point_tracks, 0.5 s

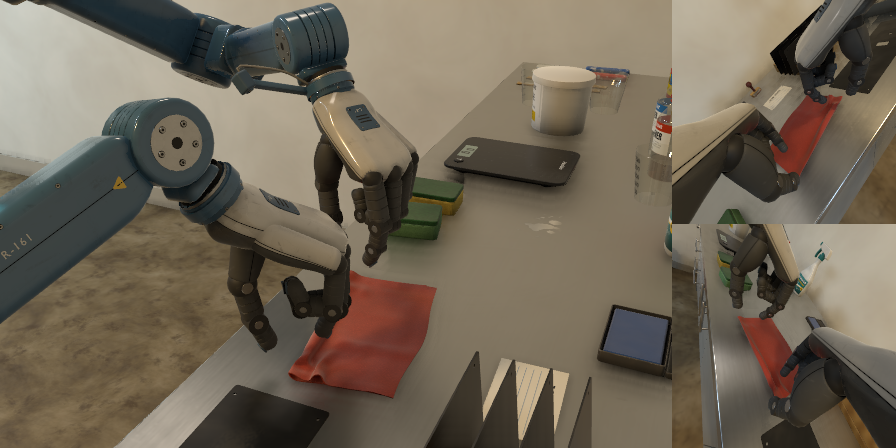R -44 116 848, 3 90 44, 94 -17 28, 26, tips 22 33 176, 22 98 178, 9 62 105, -14 57 94, -30 55 85. L 23 25 1002, -4 91 41, -67 -33 67, 26, tips 22 -34 177, 22 -99 178, 9 -62 105, -14 -57 94, -31 -56 85. Camera 530, -1 -90 -44
0: (289.4, 231.1, 0.795)
1: (275.6, 331.2, 0.841)
2: (314.7, 322.6, 0.854)
3: (0.022, 0.033, 0.176)
4: (0.022, 0.098, 0.178)
5: (0.009, 0.062, 0.105)
6: (-0.014, 0.057, 0.094)
7: (-0.030, 0.055, 0.085)
10: (357.4, 156.1, 0.953)
11: (340.8, 236.2, 1.018)
12: (364.4, 248.2, 0.987)
13: (0.022, -0.034, 0.177)
14: (0.022, -0.099, 0.178)
15: (0.009, -0.062, 0.105)
16: (-0.014, -0.057, 0.094)
17: (-0.031, -0.056, 0.085)

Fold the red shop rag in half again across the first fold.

0: (288.5, 213.7, 0.787)
1: (280.4, 319.7, 0.827)
2: (312.8, 303.8, 0.853)
4: (0.022, 0.099, 0.178)
10: (390.9, 153.1, 0.937)
11: (374.8, 233.2, 1.005)
12: (389.0, 248.2, 0.967)
14: (0.022, -0.100, 0.178)
15: (0.008, -0.062, 0.105)
17: (-0.030, -0.056, 0.085)
